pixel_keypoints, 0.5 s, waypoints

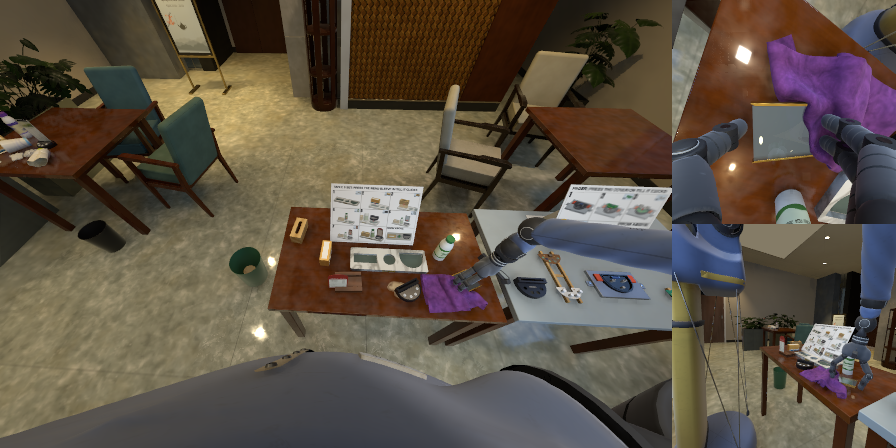R 585 252 985, -14 64 76, -92 19 -33, 97, tips 0 -60 177, 15 59 178, -15 60 177. Base. Camera 1742, -1 -60 -80

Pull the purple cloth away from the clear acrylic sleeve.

R647566500638581497620590499t500500500i500480500m500497501 B500500500
